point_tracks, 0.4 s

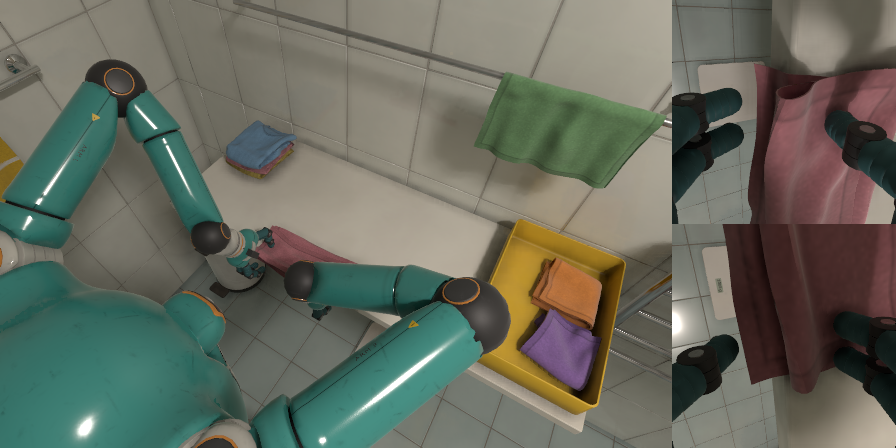R -3 164 891, 23 27 94, 48 -87 13, 55, tips 0 -36 145, 12 36 146, -12 38 146. L -182 80 960, 26 24 93, 46 -88 10, 48, tips 0 33 145, 12 -32 146, -12 -32 146. Base. Camera 1667, -2 -61 -79
0: (320.2, 287.3, 0.779)
1: (325.8, 307.5, 0.886)
2: (341.3, 278.7, 0.896)
3: (0.000, -0.036, 0.145)
4: (0.012, 0.036, 0.146)
5: (-0.012, 0.038, 0.146)
10: (239.1, 245.9, 0.848)
11: (269.3, 242.7, 0.963)
12: (256.3, 266.6, 0.957)
13: (0.000, 0.033, 0.145)
14: (0.012, -0.032, 0.146)
15: (-0.012, -0.032, 0.146)
base: (0.000, 0.000, 0.000)

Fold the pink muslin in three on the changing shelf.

0: (322.3, 282.7, 0.780)
1: (328.1, 302.2, 0.887)
2: (341.4, 278.2, 0.897)
3: (0.000, -0.029, 0.145)
4: (0.012, 0.030, 0.146)
5: (-0.012, 0.030, 0.146)
10: (241.2, 241.9, 0.850)
11: (269.9, 241.6, 0.965)
12: (258.6, 262.0, 0.959)
13: (0.000, 0.028, 0.145)
14: (0.012, -0.027, 0.146)
15: (-0.012, -0.027, 0.146)
